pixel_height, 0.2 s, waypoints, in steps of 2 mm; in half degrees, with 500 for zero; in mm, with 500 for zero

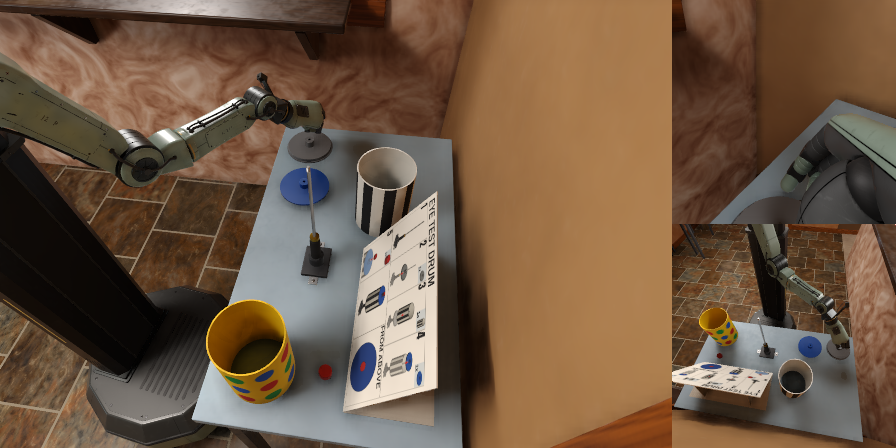R -100 854 1033, -8 87 49, 99 0 16, 32, tips 20 21 149, 19 92 150, 8 52 89, -13 49 80. Camera 1715, -1 80 60, 100 1 0

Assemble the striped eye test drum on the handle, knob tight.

R306125424500500500496t500502500i500498500m500500501r499500500
